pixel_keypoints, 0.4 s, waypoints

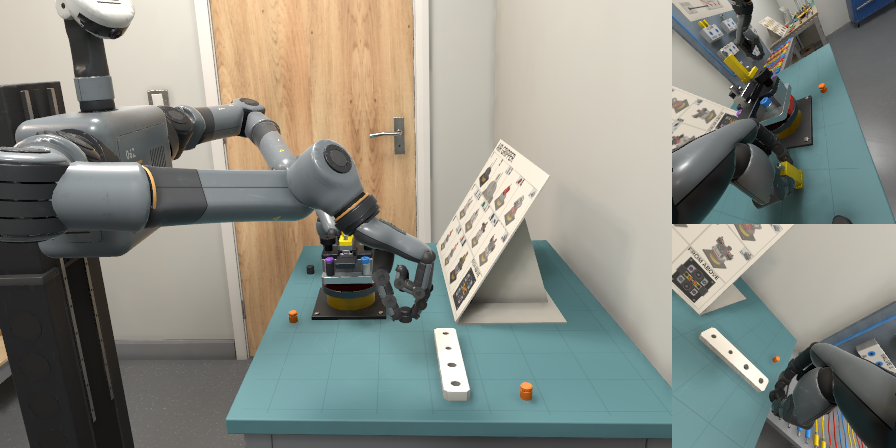R 97 118 773, 5 99 11, 99 -3 -10, 3, tips 17 33 123, 25 59 125, 6 45 64, -14 43 56. L -4 84 1220, 6 96 27, -43 -22 87, 3, tips 15 -32 123, 25 -59 124, 6 -44 68, -13 -41 60. Base. Camera 467, -6 -96 -28

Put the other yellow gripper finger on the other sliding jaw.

R566497500562626500575626500t506520493i498480492m500500500r500500500 L493455492494534490498537495t505484495i499517493m500500495r500499498 B500500500
